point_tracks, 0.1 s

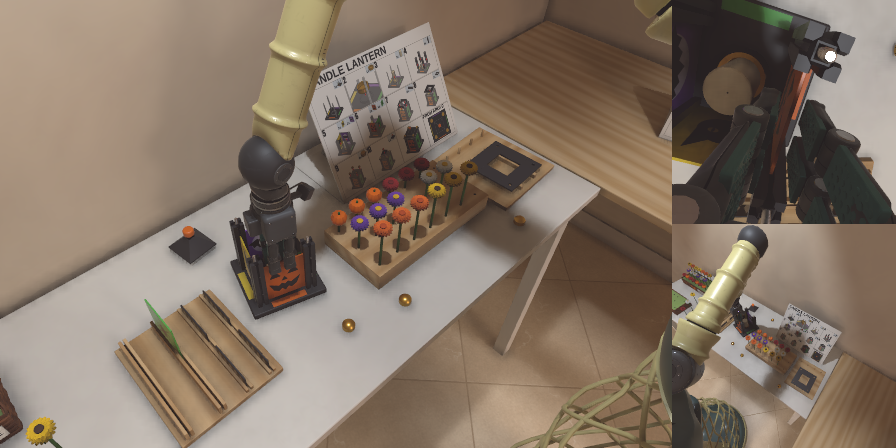R -106 63 974, 0 69 73, 43 65 -62, 18. Base. Camera 878, 0 -69 -73
0: (272.2, 211.5, 0.887)
1: (274.4, 249.9, 0.986)
2: (281.9, 264.1, 0.962)
base: (0.000, 0.000, 0.000)

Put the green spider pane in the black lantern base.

0: (267.8, 193.1, 0.853)
1: (270.8, 234.5, 0.953)
2: (278.0, 249.0, 0.929)
